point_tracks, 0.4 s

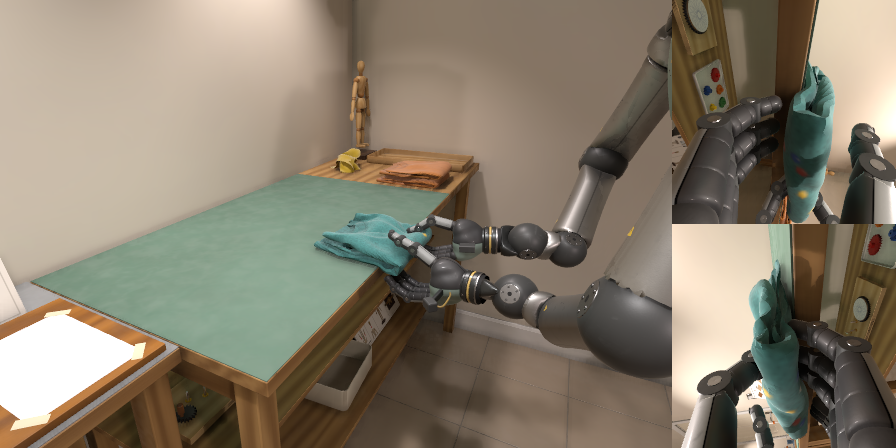R 181 32 938, -94 -2 35, 10 94 32, 8, tips 0 -16 147, 23 12 147, 0 10 143, -23 13 147. L 128 96 849, -77 -12 62, -10 -94 -31, 71, tips 0 77 145, 23 -11 146, 0 -11 146, -23 -12 147. Base. Camera 1207, -1 -93 -36
0: (469.3, 238.7, 0.896)
1: (414.0, 231.3, 0.933)
2: (414.4, 242.9, 0.942)
3: (0.000, -0.016, 0.147)
4: (0.023, 0.012, 0.147)
5: (0.000, 0.010, 0.143)
6: (-0.023, 0.013, 0.147)
10: (451.5, 281.6, 0.775)
11: (395.2, 249.3, 0.835)
12: (397.7, 289.0, 0.863)
13: (0.000, 0.077, 0.145)
14: (0.023, -0.011, 0.146)
15: (0.000, -0.011, 0.146)
16: (-0.023, -0.012, 0.147)
base: (0.000, 0.000, 0.000)

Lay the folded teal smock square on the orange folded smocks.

0: (469.3, 238.8, 0.896)
1: (414.0, 233.0, 0.934)
2: (414.4, 241.2, 0.941)
3: (0.000, 0.004, 0.137)
4: (0.023, 0.011, 0.146)
5: (0.000, -0.003, 0.139)
6: (-0.023, 0.011, 0.146)
10: (446.1, 278.1, 0.777)
11: (390.4, 246.4, 0.838)
12: (393.1, 285.7, 0.866)
13: (0.000, 0.076, 0.145)
14: (0.023, -0.011, 0.147)
15: (0.000, -0.011, 0.147)
16: (-0.023, -0.011, 0.147)
